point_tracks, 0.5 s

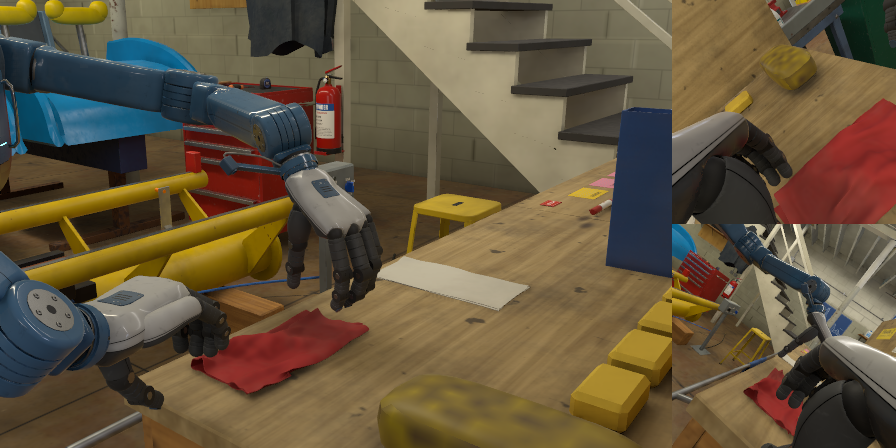R -212 183 884, 20 70 69, 34 -71 62, 60, tips 21 26 176, 30 107 178, 6 107 178, -17 108 173, -39 110 155. L -19 109 1122, 1 96 26, -69 -19 70, 97, tips 17 15 175, 29 -104 178, 6 -104 178, -18 -105 172, -39 -108 155. Camera 1345, -1 -96 -28
0: (129.9, 309.8, 0.801)
1: (152.1, 394.7, 0.859)
2: (183.0, 342.2, 0.908)
3: (0.021, 0.026, 0.176)
4: (0.030, 0.107, 0.178)
5: (0.006, 0.107, 0.178)
6: (-0.017, 0.108, 0.173)
7: (-0.039, 0.110, 0.155)
10: (322.5, 218.6, 1.090)
11: (299.4, 281.8, 1.163)
12: (349.0, 300.3, 1.081)
13: (0.017, 0.015, 0.175)
14: (0.029, -0.104, 0.178)
15: (0.006, -0.104, 0.178)
16: (-0.018, -0.105, 0.172)
17: (-0.039, -0.108, 0.155)

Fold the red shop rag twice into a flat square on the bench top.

0: (129.9, 310.2, 0.801)
1: (152.1, 395.0, 0.859)
2: (182.8, 342.6, 0.908)
3: (0.022, 0.026, 0.176)
4: (0.030, 0.106, 0.178)
10: (331.3, 218.2, 1.108)
11: (307.9, 280.5, 1.180)
12: (357.5, 298.7, 1.098)
15: (0.006, -0.103, 0.178)
17: (-0.039, -0.107, 0.155)
